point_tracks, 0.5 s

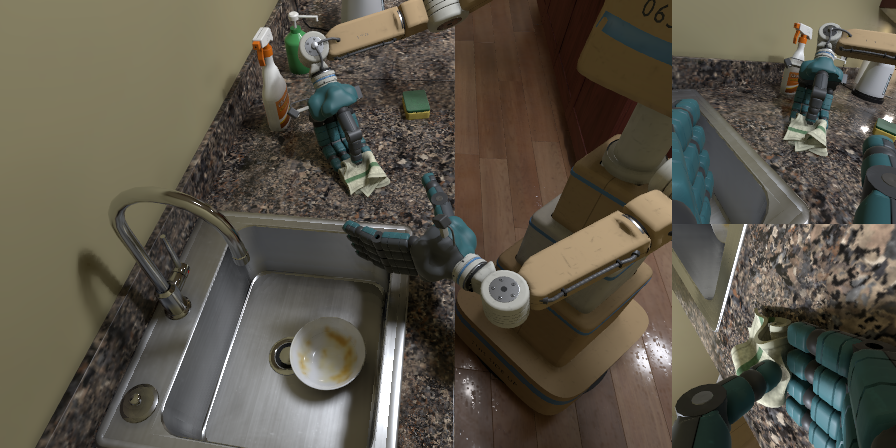R 42 -170 1097, 36 92 16, -28 -6 96, 4, tips 0 -16 179, 43 14 183, 14 14 183, -14 14 183, -43 14 183. L 117 -22 865, -56 -53 64, 76 -63 15, 156, tips 0 97 180, 43 -93 183, 14 -93 183, -14 -93 183, -43 -93 183. Camera 1650, -8 -64 -77
0: (334.2, 107.9, 1.078)
1: (353.4, 153.9, 1.086)
2: (350.4, 154.7, 1.109)
3: (0.000, -0.016, 0.179)
4: (0.043, 0.014, 0.183)
5: (0.014, 0.014, 0.183)
6: (-0.014, 0.014, 0.183)
7: (-0.043, 0.014, 0.183)
10: (438.6, 246.5, 0.788)
11: (428.0, 184.1, 0.878)
12: (361.0, 240.6, 0.852)
13: (0.000, 0.097, 0.180)
14: (0.043, -0.093, 0.183)
15: (0.014, -0.093, 0.183)
16: (-0.014, -0.093, 0.183)
17: (-0.043, -0.093, 0.183)

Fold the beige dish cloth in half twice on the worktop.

0: (335.7, 103.9, 1.058)
1: (354.5, 151.9, 1.073)
2: (347.7, 151.0, 1.116)
3: (0.000, -0.029, 0.180)
4: (0.043, 0.027, 0.183)
5: (0.014, 0.027, 0.183)
6: (-0.014, 0.027, 0.183)
7: (-0.043, 0.027, 0.183)
10: (438.5, 246.6, 0.788)
11: (427.9, 184.2, 0.878)
12: (361.0, 240.8, 0.852)
